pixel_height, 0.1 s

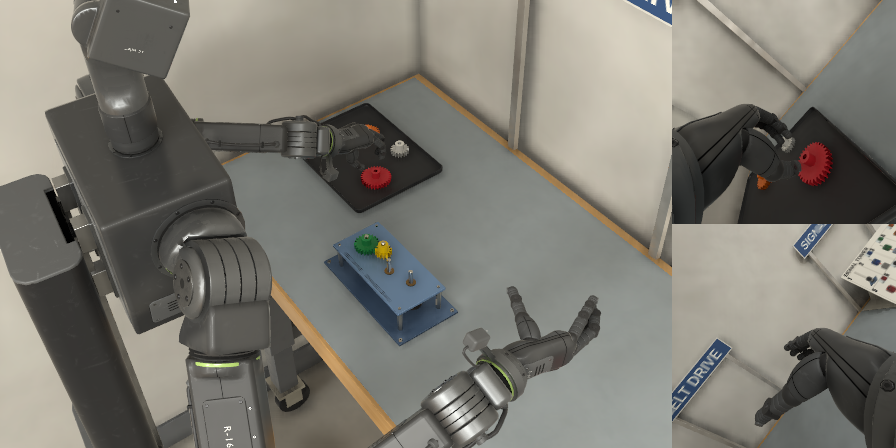R 206 891 751, 20 -1 98, 98 7 -20, 81, tips 13 -10 103, 18 89 104, 3 89 105, -11 90 102, -24 88 86. L -23 1208 1412, 25 93 29, -82 36 -44, 31, tips 12 -18 104, 20 -62 105, 6 -62 105, -8 -33 55, -18 -33 50. Base. Camera 1275, -5 70 71, 100 8 0

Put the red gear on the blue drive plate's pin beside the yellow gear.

R551298384500500500500 L371160060484500514501t500500500i500500500m500500500l500500500 B500500500
